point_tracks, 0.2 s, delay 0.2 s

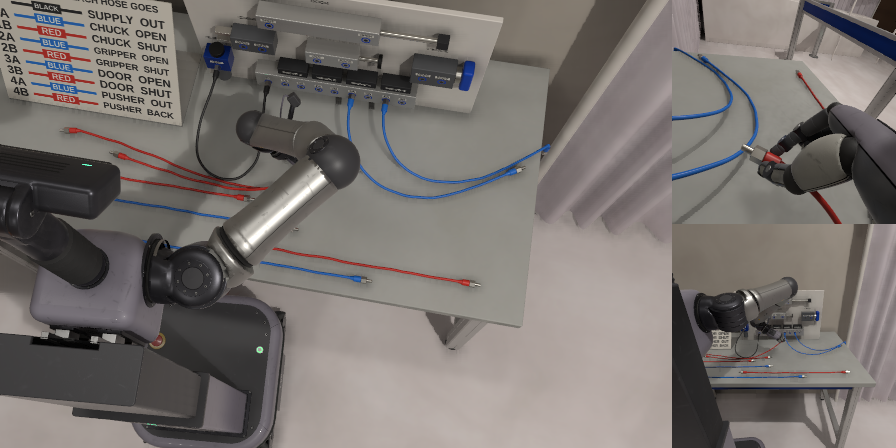R -8 -139 1518, 48 -9 87, 62 73 -27, 3, tips 14 27 105, 14 48 105, 5 38 53, -9 36 47. Base. Camera 2281, -2 -30 -95
0: (301.7, 157.8, 1.413)
1: (327.8, 153.7, 1.521)
2: (334.5, 161.3, 1.515)
3: (0.014, 0.027, 0.105)
4: (0.014, 0.048, 0.105)
5: (0.005, 0.038, 0.053)
6: (-0.009, 0.036, 0.047)
base: (0.000, 0.000, 0.000)

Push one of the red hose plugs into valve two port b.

0: (308.9, 147.7, 1.415)
1: (326.3, 138.8, 1.526)
2: (334.1, 143.4, 1.523)
3: (0.015, 0.038, 0.101)
4: (0.015, 0.038, 0.102)
6: (-0.009, 0.036, 0.048)
